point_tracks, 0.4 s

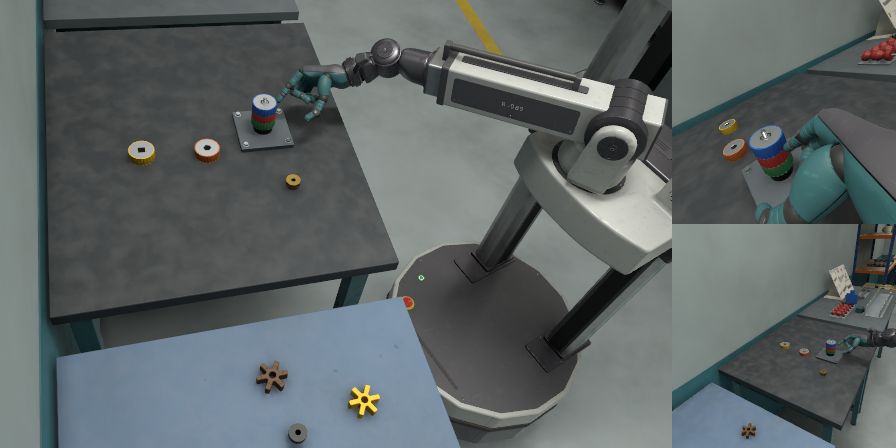R -91 -259 1370, -56 83 -2, -81 -54 25, 40, tips 15 7 122, 15 89 122, 6 36 87, -9 31 78, -18 32 69. Base. Camera 1015, 15 -60 -78
0: (324.0, 61.0, 1.372)
1: (304.4, 112.4, 1.362)
2: (283.0, 99.2, 1.377)
3: (0.015, 0.007, 0.122)
4: (0.015, 0.089, 0.122)
5: (0.006, 0.036, 0.087)
6: (-0.009, 0.031, 0.078)
7: (-0.018, 0.032, 0.069)
base: (0.000, 0.000, 0.000)

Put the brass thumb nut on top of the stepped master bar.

0: (318.3, 93.4, 1.335)
1: (309.5, 149.8, 1.334)
2: (287.0, 141.2, 1.339)
3: (0.015, 0.010, 0.122)
4: (0.015, 0.080, 0.123)
7: (-0.017, 0.032, 0.070)
